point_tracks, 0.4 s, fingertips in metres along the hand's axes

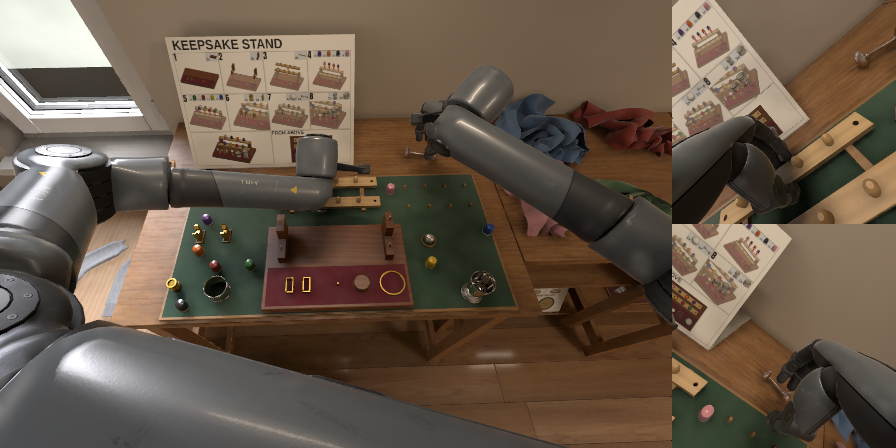R 198 -176 693, 0 53 85, -3 -85 53, 38, tips 17 20 124, 26 74 125, 6 74 124, -15 74 121. L -21 -107 779, 0 53 85, 4 85 -53, 29, tips 17 -24 123, 26 -70 124, 6 -70 125, -15 -69 121. Base. Head 14 58. Camera 636, 0 -53 -85
0: (440.6, 95.5, 0.592)
1: (427.4, 152.6, 0.678)
2: (422.8, 133.9, 0.709)
3 thumb: (0.017, 0.020, 0.124)
4 index: (0.026, 0.074, 0.125)
5 middle: (0.006, 0.074, 0.124)
6 ring: (-0.015, 0.074, 0.121)
10: (325.3, 143.9, 0.677)
11: (326.6, 187.7, 0.766)
12: (326.2, 172.2, 0.792)
13 thumb: (0.017, -0.024, 0.123)
14 index: (0.026, -0.070, 0.124)
15 middle: (0.006, -0.070, 0.125)
16 ring: (-0.015, -0.069, 0.121)
base: (0.000, 0.000, 0.000)
head: (0.243, 1.012)

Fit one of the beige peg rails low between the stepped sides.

0: (440.6, 95.5, 0.591)
1: (427.5, 152.6, 0.678)
2: (422.7, 133.8, 0.709)
6 ring: (-0.016, 0.074, 0.121)
10: (325.1, 144.7, 0.678)
11: (326.4, 187.6, 0.768)
12: (326.1, 173.5, 0.792)
14 index: (0.025, -0.064, 0.124)
15 middle: (0.006, -0.068, 0.124)
16 ring: (-0.014, -0.067, 0.121)
